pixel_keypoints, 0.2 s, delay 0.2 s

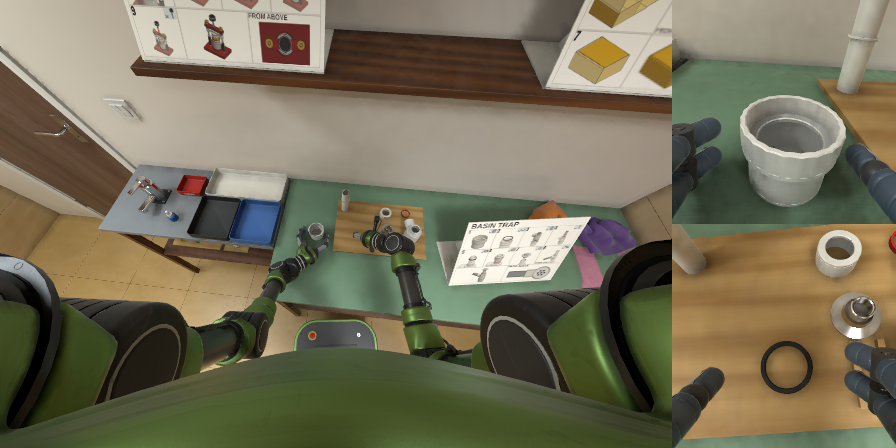R 139 45 967, 5 -8 100, 100 9 -4, 88, tips 0 -53 146, 12 52 147, -12 52 147. L -91 41 1034, 23 -73 65, 97 21 -11, 90, tips 0 54 146, 12 -53 146, -12 -53 146. Base. Camera 1764, 0 -46 -89

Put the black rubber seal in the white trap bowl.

R536515509521513508544517508t500505500i500495500m500495500 L470545501490515501469508499t500495500i500506500m500506500 B500500500
